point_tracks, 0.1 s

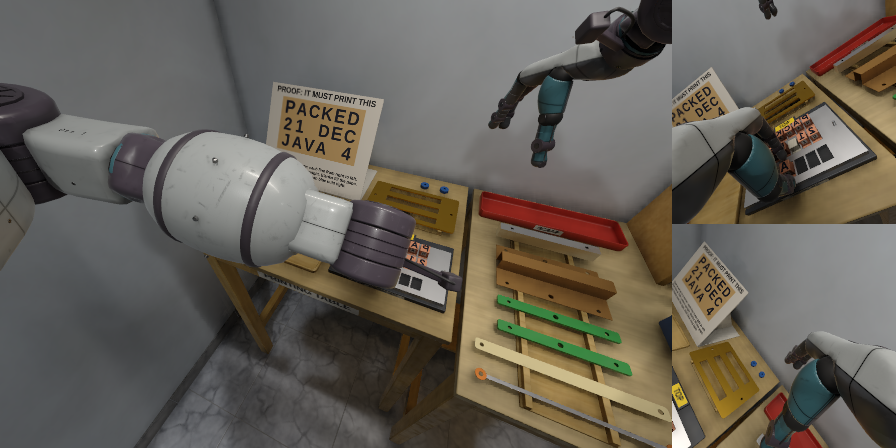R 343 -164 490, 0 70 72, -5 -71 70, 119, tips 21 -14 152, 30 130 154, 6 130 154. L 99 85 533, 1 65 76, -31 73 -61, 15, tips 21 -33 153, 23 -83 155, 9 -55 93. Base. Head -3 46. Camera 491, 0 -70 -72
0: (555.1, 63.6, 0.404)
1: (538.6, 155.6, 0.442)
2: (498.6, 119.9, 0.539)
3: (0.021, -0.014, 0.152)
4: (0.030, 0.130, 0.154)
5: (0.006, 0.130, 0.154)
10: (392.7, 227.7, 0.441)
11: (381.3, 271.8, 0.522)
12: (384.7, 257.7, 0.544)
13: (0.021, -0.033, 0.153)
14: (0.023, -0.083, 0.155)
15: (0.009, -0.055, 0.093)
base: (0.000, 0.000, 0.000)
head: (-0.050, 0.800)

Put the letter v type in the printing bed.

3: (0.021, -0.013, 0.152)
5: (0.006, 0.130, 0.155)
10: (393.0, 226.4, 0.439)
11: (381.5, 271.0, 0.520)
12: (384.9, 256.7, 0.542)
